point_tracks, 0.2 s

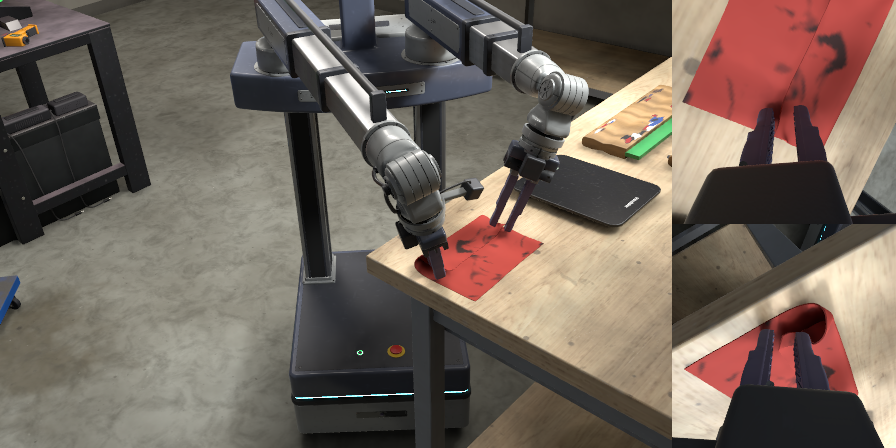R 162 67 1160, 25 55 80, -28 -75 60, 16. L 288 -4 1248, -31 85 42, -94 -35 2, 16. Camera 1633, -8 -83 -55
0: (424.3, 223.8, 1.064)
1: (439.3, 273.3, 1.150)
2: (431.2, 255.6, 1.171)
10: (530.6, 158.8, 1.198)
11: (491.7, 217.0, 1.248)
12: (511.0, 224.2, 1.248)

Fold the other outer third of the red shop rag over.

0: (416.1, 225.4, 1.051)
1: (441.3, 268.8, 1.138)
2: (432.8, 250.6, 1.158)
10: (535.7, 150.1, 1.207)
11: (494.4, 209.8, 1.240)
12: (515.2, 218.5, 1.239)
